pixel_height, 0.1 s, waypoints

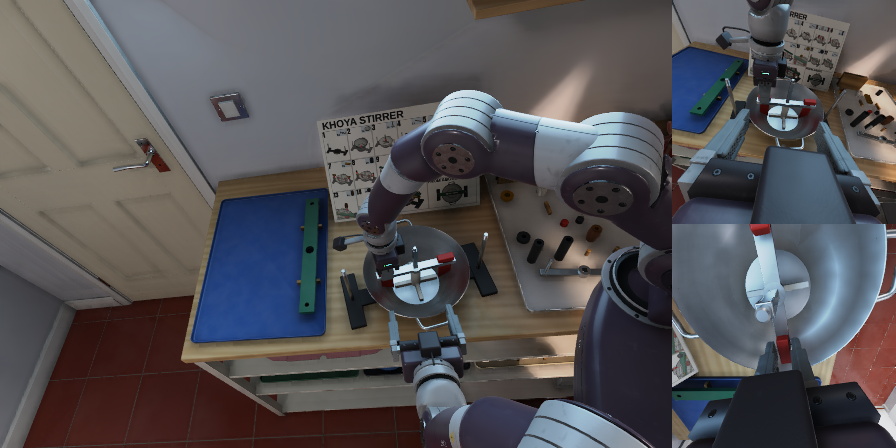R -27 819 448, 0 100 0, 18 0 -98, 22. L 34 709 283, -5 40 91, 100 0 5, 94. Base. Camera 937, -14 80 58, 98 18 0

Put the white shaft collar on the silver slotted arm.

R384263148500500500512 L420316229500500500500 B500500500
